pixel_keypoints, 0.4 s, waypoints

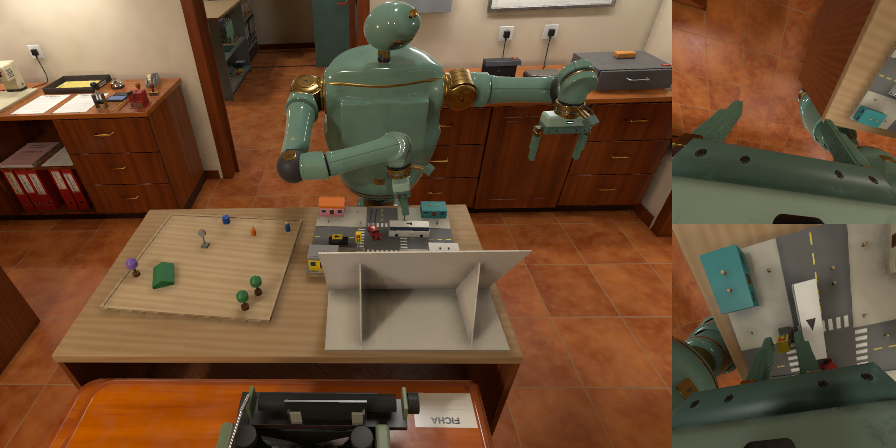R 210 -49 1254, 22 78 58, -9 61 -79, 29. L 607 -192 1148, 4 79 61, -100 2 4, 110. Base. Camera 812, -4 -79 -61

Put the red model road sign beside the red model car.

R562422498567467495568478501 L728334500 B500500500
